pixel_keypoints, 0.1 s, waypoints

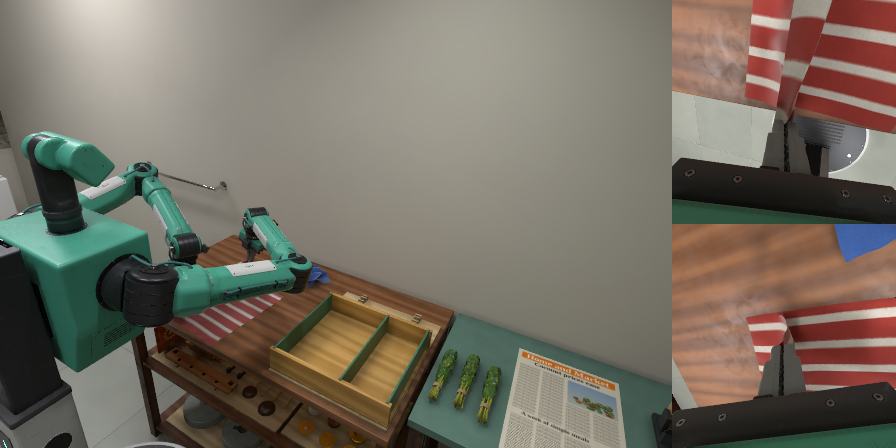R -341 135 1547, -24 77 59, 78 52 -36, 2. L -521 232 1310, -28 79 54, 77 52 -37, 2. Base. Camera 912, 5 -91 -41

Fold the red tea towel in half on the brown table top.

R426532494415559497421567496 L354581493352619497350616494 B500499500
